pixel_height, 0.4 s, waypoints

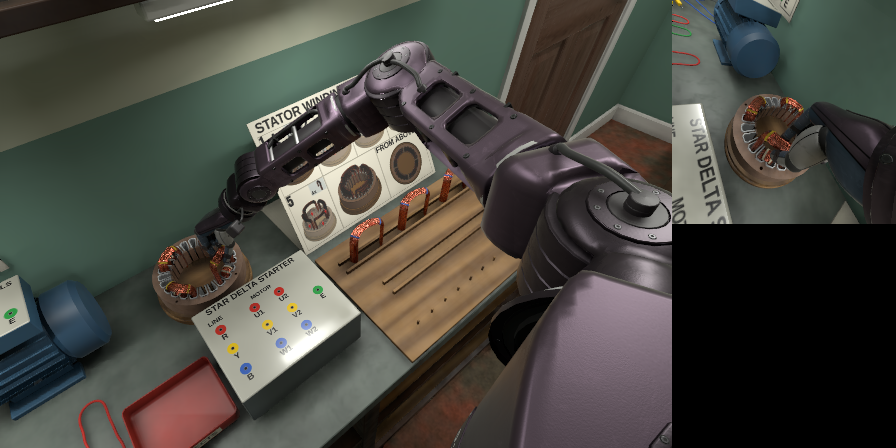R -239 567 439, -1 98 -19, -97 4 25, 0, tips 13 29 104, 14 45 105, 5 37 58, -8 34 51, -18 34 46. Base. Camera 674, -3 74 67, 100 4 0

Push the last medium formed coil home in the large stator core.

R222259096501500501500t500503499i500497499m500500501r500500500l500500500 B500500500
